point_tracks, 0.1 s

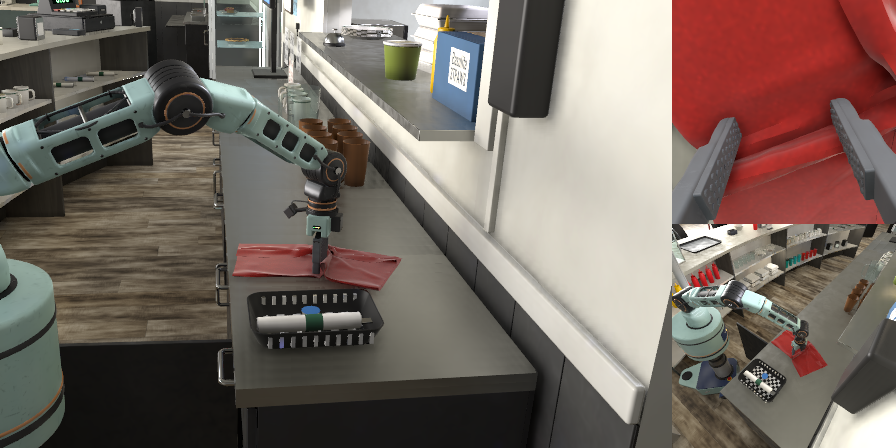R -36 92 1601, -4 94 34, 20 -33 92, 59. Camera 642, 4 -94 -34
0: (320.8, 213.7, 1.560)
1: (314.7, 271.0, 1.564)
2: (322.7, 257.6, 1.637)

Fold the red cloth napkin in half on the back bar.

0: (310.2, 216.0, 1.550)
1: (303.9, 273.7, 1.555)
2: (313.5, 259.9, 1.628)
